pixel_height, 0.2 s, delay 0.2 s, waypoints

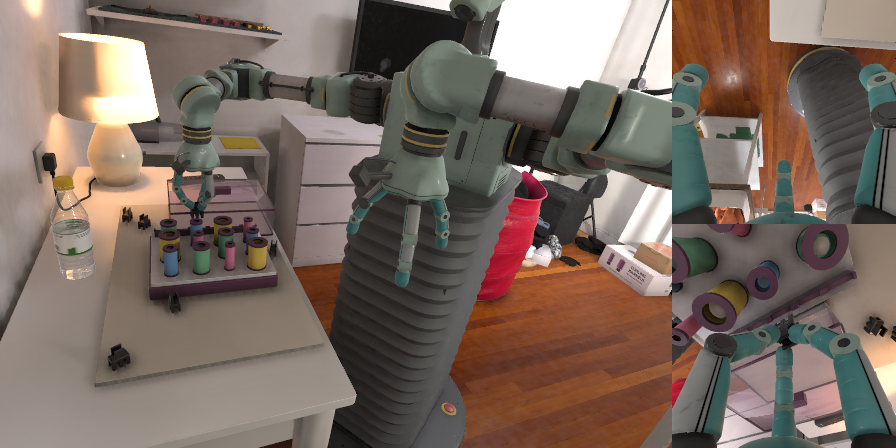R -267 421 862, 0 100 0, -79 0 61, 13, tips 0 -13 146, 12 7 146, -14 8 146. L 135 285 523, 0 100 0, -82 0 57, 142, tips 0 82 147, 71 -41 147, -71 -41 147. Base. Camera 553, 6 45 89, 99 -14 0

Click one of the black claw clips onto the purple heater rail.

R199210114500498500488t500511495i487493493m512490492 L398245269500500500500 B500500500
